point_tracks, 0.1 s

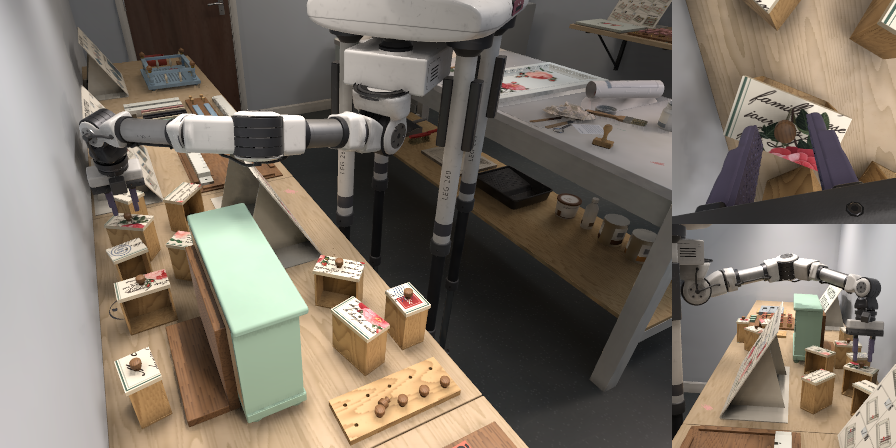R -509 -40 1110, -9 72 69, 89 -24 38, 36. Base. Camera 718, 0 -83 -55
0: (112.6, 166.9, 1.028)
1: (112.0, 209.3, 1.100)
2: (136.8, 204.0, 1.121)
base: (0.000, 0.000, 0.000)

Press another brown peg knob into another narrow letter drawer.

0: (108.4, 152.5, 1.006)
1: (107.9, 196.7, 1.078)
2: (133.3, 191.5, 1.099)
